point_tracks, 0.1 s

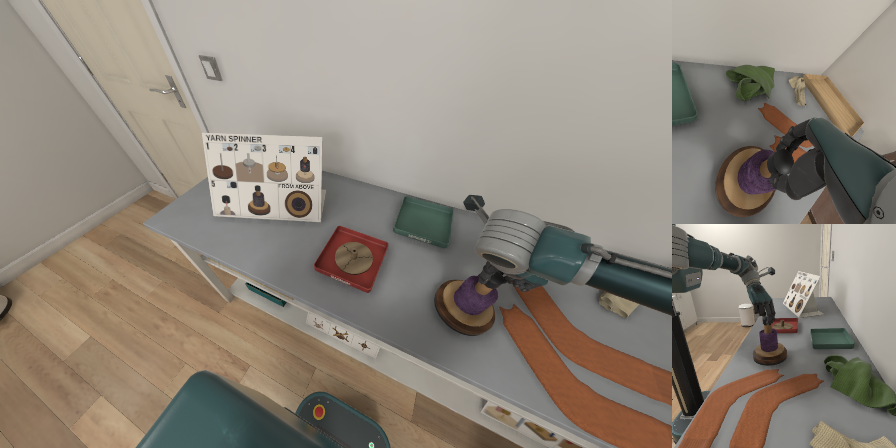R 355 120 504, 0 63 78, 98 -13 11, 29, tips 15 24 124, 24 67 125, 6 68 125, -10 43 56, -22 42 51. Base. Camera 634, 0 -66 -75
0: (528.6, 247.4, 0.411)
1: (482.8, 278.3, 0.502)
2: (502.5, 274.8, 0.507)
3: (0.015, 0.024, 0.124)
4: (0.024, 0.067, 0.125)
5: (0.006, 0.068, 0.125)
6: (-0.010, 0.043, 0.056)
7: (-0.022, 0.042, 0.051)
base: (0.000, 0.000, 0.000)

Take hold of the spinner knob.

0: (528.9, 247.6, 0.411)
1: (485.9, 277.7, 0.502)
2: (500.1, 275.7, 0.505)
3: (0.017, 0.039, 0.120)
4: (0.023, 0.060, 0.123)
5: (0.006, 0.061, 0.123)
7: (-0.021, 0.041, 0.051)
